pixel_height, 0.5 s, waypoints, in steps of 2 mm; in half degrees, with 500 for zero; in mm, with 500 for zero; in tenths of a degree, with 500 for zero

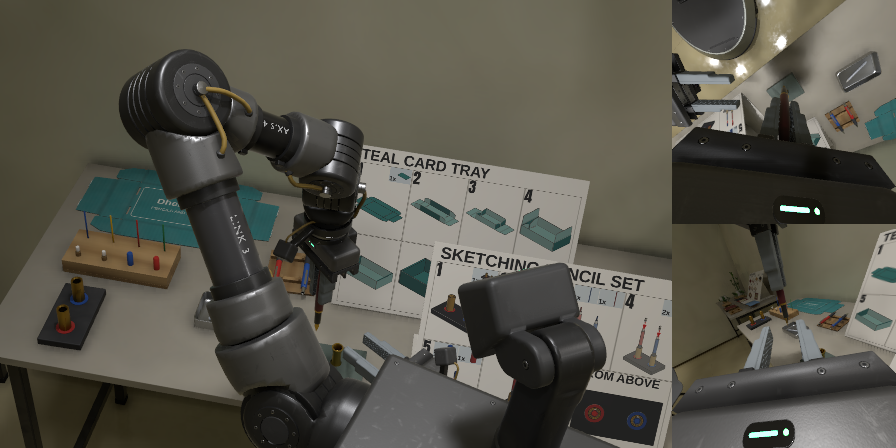R 125 1025 917, -72 0 69, 69 1 72, 34. L 60 974 982, 0 100 -1, -55 1 84, 13. Base. Camera 1950, 6 65 76, 100 -9 0

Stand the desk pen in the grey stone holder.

R386368463500500500500 L320290488500500500496
